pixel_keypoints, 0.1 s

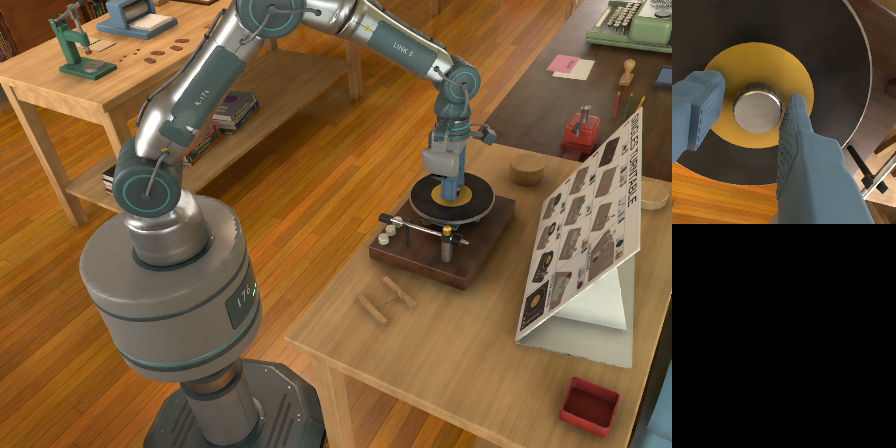R 239 -66 1252, 6 84 55, -41 52 -75, 43. Base. Camera 876, -10 -77 -63

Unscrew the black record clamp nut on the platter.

R613375502618443498596457512 B500500500
